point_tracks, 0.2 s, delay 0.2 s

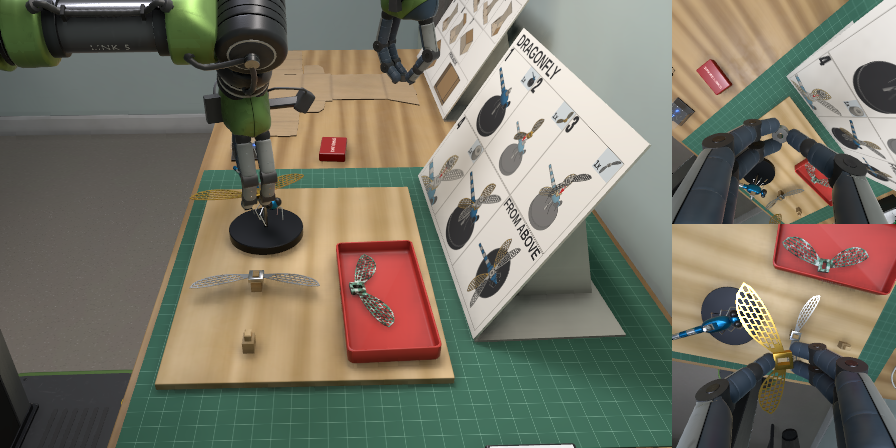R -107 -41 801, 2 86 51, 36 47 -81, 15, tips 0 -17 145, 12 15 146, -12 15 146. L 108 -234 972, 0 84 55, 75 36 -55, 5, tips 0 11 144, 12 -13 146, -12 -9 145. Base. Camera 544, 0 -84 -54
0: (242.8, 100.8, 0.740)
1: (248.3, 185.0, 0.815)
2: (255.2, 196.6, 0.787)
3: (0.000, -0.017, 0.145)
4: (0.012, 0.015, 0.146)
5: (-0.012, 0.015, 0.146)
10: (409.0, -8.0, 0.907)
11: (410.8, 74.0, 0.966)
12: (397.8, 70.5, 0.979)
13: (0.000, 0.011, 0.144)
14: (0.012, -0.013, 0.146)
15: (-0.012, -0.009, 0.145)
base: (0.000, 0.000, 0.000)

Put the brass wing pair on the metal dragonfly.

0: (243.7, 83.2, 0.787)
1: (250.0, 167.1, 0.854)
2: (255.1, 172.6, 0.839)
3: (0.000, -0.010, 0.143)
4: (0.012, 0.009, 0.144)
5: (-0.012, 0.008, 0.144)
10: (409.0, -8.0, 0.907)
11: (409.6, 73.7, 0.967)
12: (398.9, 70.8, 0.978)
13: (0.000, -0.005, 0.136)
14: (0.012, 0.004, 0.139)
15: (-0.012, 0.000, 0.141)
